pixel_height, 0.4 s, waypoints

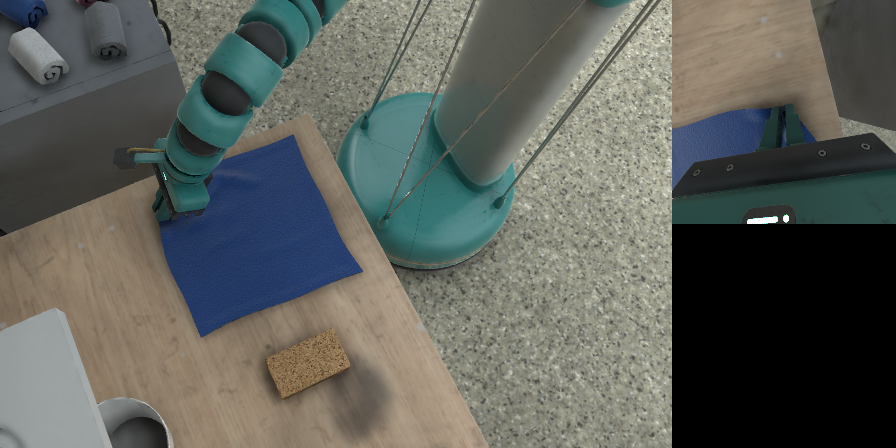R -221 919 353, -42 89 -18, -40 0 92, 7. Camera 938, 5 94 34, 100 -6 0

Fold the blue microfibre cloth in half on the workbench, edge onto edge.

R164205027499498502501
